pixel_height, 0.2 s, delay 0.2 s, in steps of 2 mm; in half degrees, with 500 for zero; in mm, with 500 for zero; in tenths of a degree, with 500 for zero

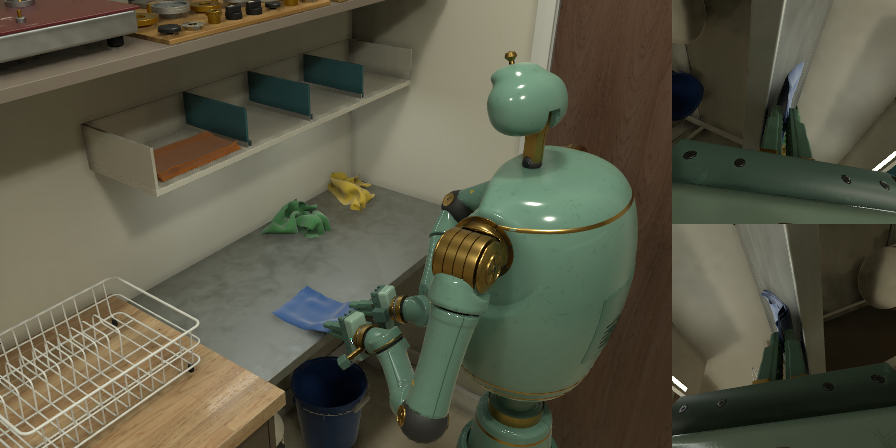R 40 1032 1440, -83 29 47, 23 96 -18, 5. L -25 1033 1355, -66 29 69, -23 -96 18, 6. Base. Camera 1919, 0 48 88, 100 1 0

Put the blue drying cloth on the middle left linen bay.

R350295458496500495501 L324315459496500495499 B500500500
